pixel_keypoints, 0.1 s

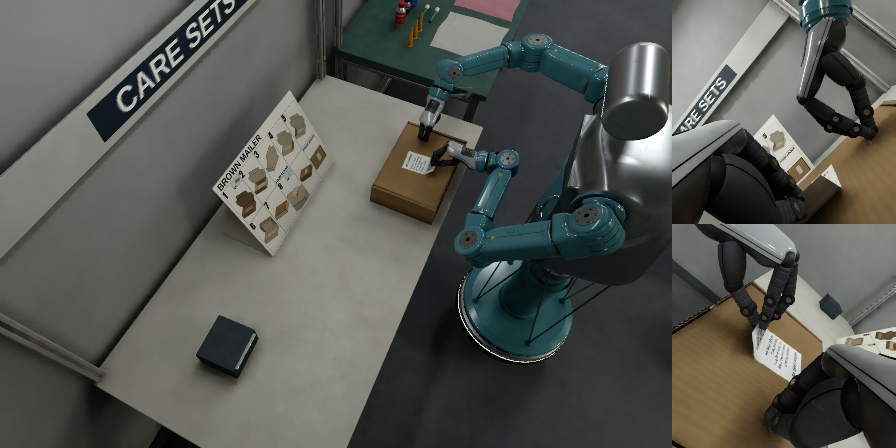R 302 -292 1515, -4 58 82, -57 66 -49, 0, tips 15 45 123, 21 49 125, 6 48 124. L 316 -202 1435, -62 24 74, 70 60 39, 0, tips 16 -34 123, 21 -43 123, 4 -44 124. Base. Camera 1228, 0 -52 -85

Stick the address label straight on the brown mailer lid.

R595329501590366503585374500t504527486i498480490m499492495 L628384500t503474489i497519489m502507496 B500500500
